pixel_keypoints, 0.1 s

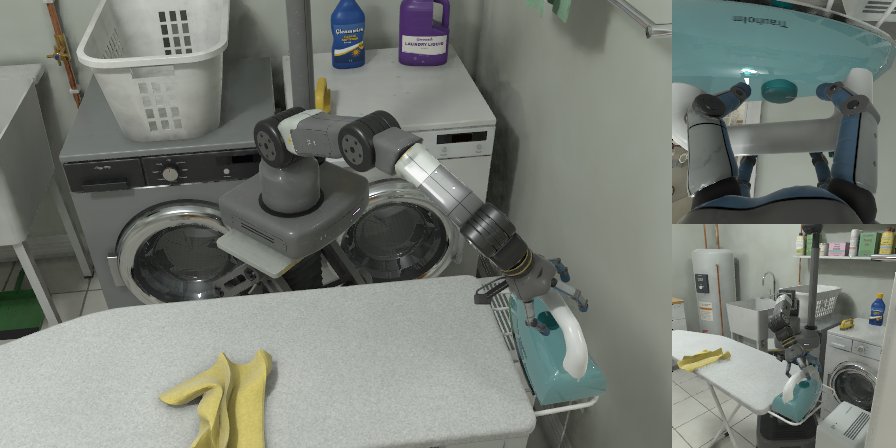R 381 138 1179, 63 56 54, 44 -83 35, 91, tips 0 -53 123, 52 0 123, 0 52 123, -51 0 123. Camera 1816, -3 -79 -61

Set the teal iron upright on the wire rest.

R672548486694648486717560488t500499500i501500500m500499500r500500500
